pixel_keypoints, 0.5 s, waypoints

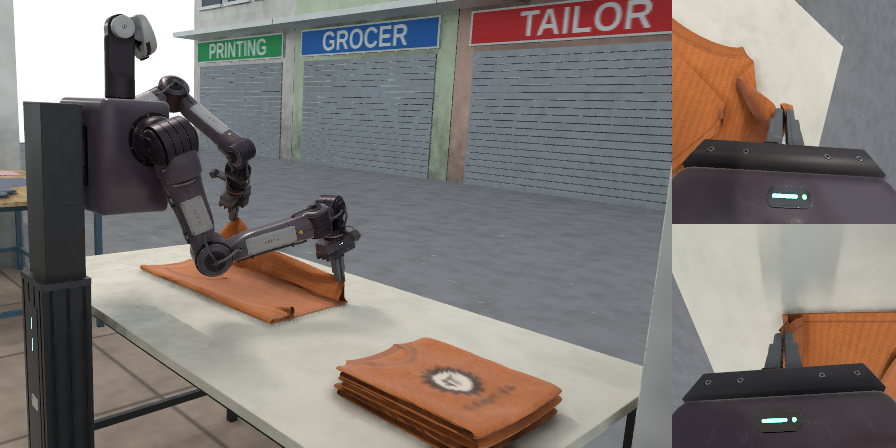R 10 149 1712, 12 93 34, -68 33 -66, 4. L -350 -28 2059, -19 68 71, 52 -54 66, 4. Base. Camera 524, 5 -98 -18

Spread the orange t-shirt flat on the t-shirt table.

R497520501504576499501579502 L403452500400483503395492499 B500500500
